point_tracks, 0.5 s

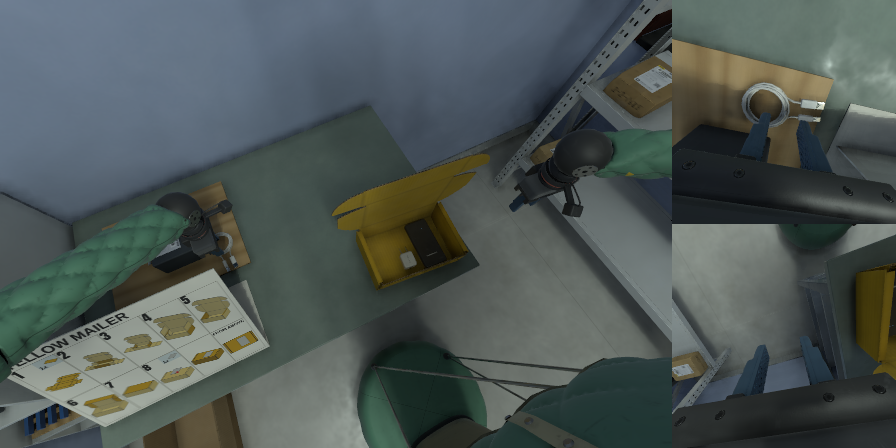R 469 -52 772, 3 39 92, -94 32 -10, 40. L -326 58 839, 3 39 92, 43 83 -37, 34. Base. Camera 1655, -3 -39 -92
0: (551.9, 177.0, 0.662)
1: (532.8, 198.6, 0.775)
2: (511.9, 206.1, 0.769)
10: (195.7, 227.8, 0.729)
11: (218.3, 253.0, 0.830)
12: (212.6, 236.2, 0.849)
base: (0.000, 0.000, 0.000)

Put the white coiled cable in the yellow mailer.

0: (551.9, 177.1, 0.661)
1: (532.8, 198.6, 0.775)
2: (511.9, 206.1, 0.769)
10: (202.3, 233.9, 0.760)
11: (222.7, 255.6, 0.863)
12: (218.2, 242.6, 0.878)
